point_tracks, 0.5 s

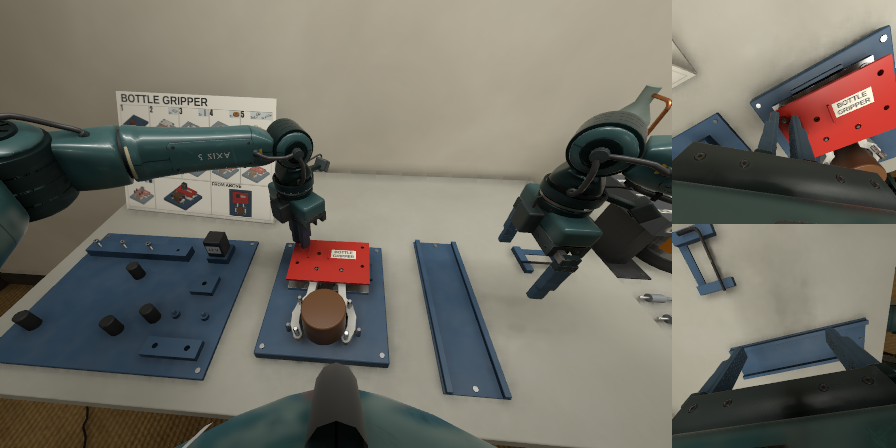R 311 63 443, 0 74 67, -9 66 -74, 110. L -72 30 546, 0 74 67, 69 48 -54, 16. Base. Head 0 42. Camera 1280, 0 -74 -67
0: (560.4, 203.7, 0.363)
1: (504.7, 233.5, 0.491)
2: (538.1, 293.7, 0.395)
10: (294.0, 189.8, 0.465)
11: (305.6, 242.1, 0.536)
12: (295.0, 233.3, 0.555)
base: (0.000, 0.000, 0.000)
head: (0.001, 0.733)

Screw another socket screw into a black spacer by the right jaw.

10: (278.3, 176.5, 0.448)
11: (294.1, 231.1, 0.521)
12: (280.3, 224.7, 0.535)
head: (-0.002, 0.733)
